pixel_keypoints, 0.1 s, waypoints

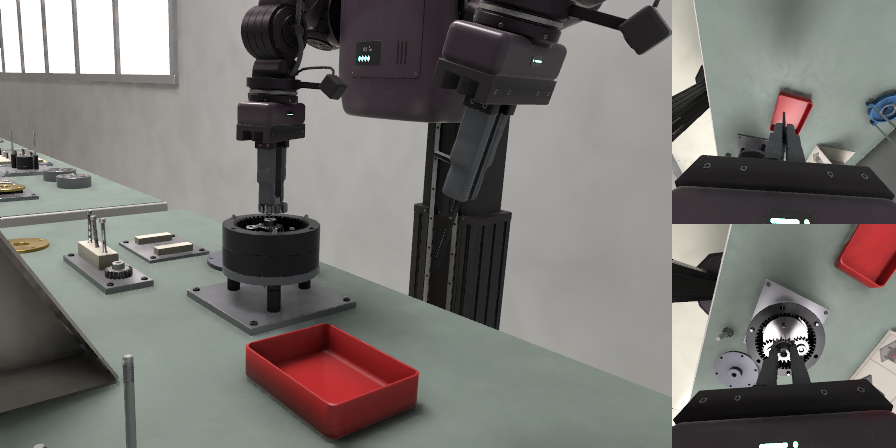R -87 -41 800, -4 97 22, -35 19 -92, 16. L 104 -34 487, -23 90 38, -66 14 -74, 5. Base. Camera 293, 4 -97 -22

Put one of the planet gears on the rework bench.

R397316529400447518392449537 L674215501619439504631436497 B500501500
